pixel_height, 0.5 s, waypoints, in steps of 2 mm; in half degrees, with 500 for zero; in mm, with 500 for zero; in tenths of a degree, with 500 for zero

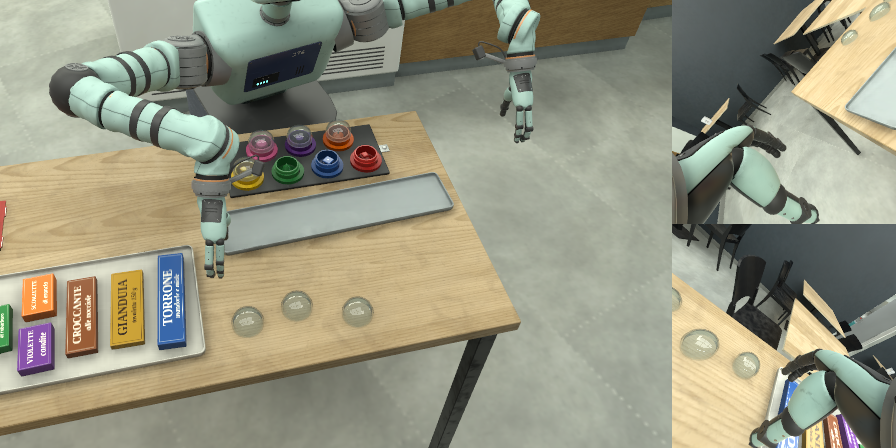R -173 910 706, 0 100 0, -4 0 -100, 72, tips 13 -3 105, 18 81 105, 3 81 105. L 407 892 1058, 0 100 0, -23 0 97, 72, tips 13 3 104, 17 -81 106, 4 -81 106. Base. Camera 1822, 3 76 65, 100 -3 0

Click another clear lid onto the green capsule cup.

R245308425499529500501t500500500i500501500m500500500 L510124465500500500501t500500500i500500500m500500500 B500500500
